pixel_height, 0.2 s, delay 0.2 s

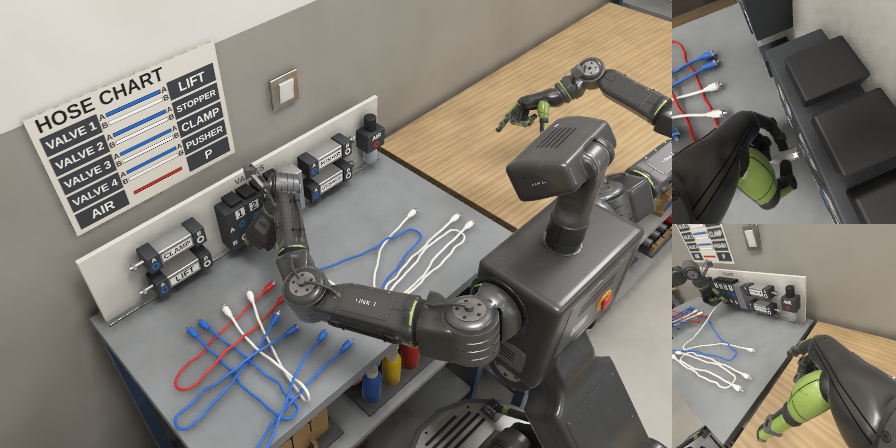R 442 944 1278, -36 74 -56, -84 0 54, 72, tips 15 -12 123, 15 105 124, 6 44 74, -10 40 66, -21 39 59. L -221 1094 1082, 6 84 53, 67 -43 61, 3, tips 18 -33 106, 22 -57 108, 6 -45 62, -10 -43 55, -22 -42 51. Base. Camera 1147, -3 70 72, 100 4 0

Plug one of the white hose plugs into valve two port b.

R520134203t500500500i501500501m501500500r500499501l500500501 L264234054500500500497t501490494i500516489m500500500r500500500l500500500 B500500500
